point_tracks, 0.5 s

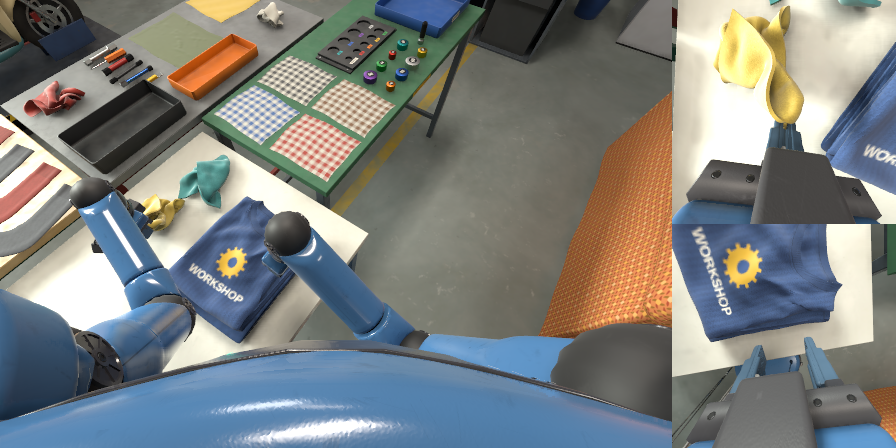R -119 85 714, -18 31 93, 58 -73 35, 56. L -528 22 843, -10 37 92, 92 39 -6, 4. Base. Head 0 62. Camera 1666, 0 -47 -88
0: (285.3, 247.2, 0.602)
1: (273.4, 272.0, 0.701)
2: (294.3, 246.8, 0.727)
10: (120.1, 213.8, 0.732)
11: (148.0, 232.6, 0.842)
12: (140.2, 229.2, 0.843)
base: (0.000, 0.000, 0.000)
head: (0.000, 1.079)

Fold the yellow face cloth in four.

0: (285.5, 247.3, 0.602)
1: (273.5, 272.1, 0.700)
2: (294.4, 246.9, 0.727)
10: (106.4, 202.6, 0.660)
11: (131.9, 214.0, 0.776)
12: (124.3, 209.7, 0.773)
